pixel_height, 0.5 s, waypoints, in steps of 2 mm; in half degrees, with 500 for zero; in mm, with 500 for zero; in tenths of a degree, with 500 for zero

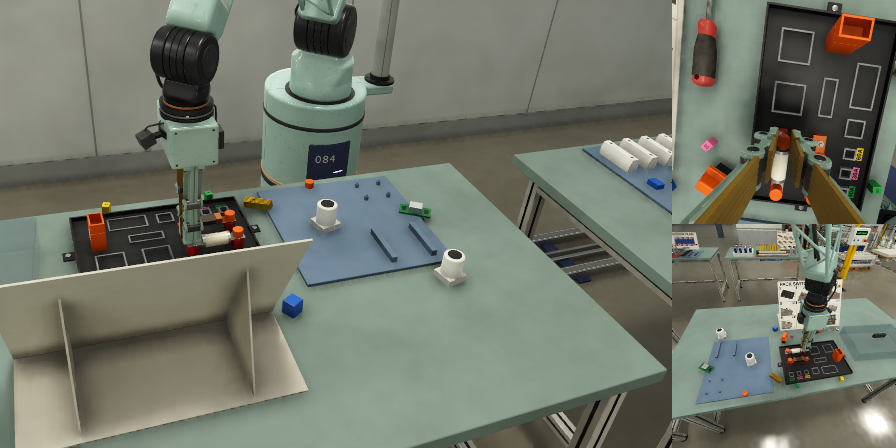R -203 750 1060, 0 100 0, -39 0 92, 19. Base. Camera 1617, 5 56 83, 100 -10 0

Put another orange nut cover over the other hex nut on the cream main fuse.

R189233427500500500481
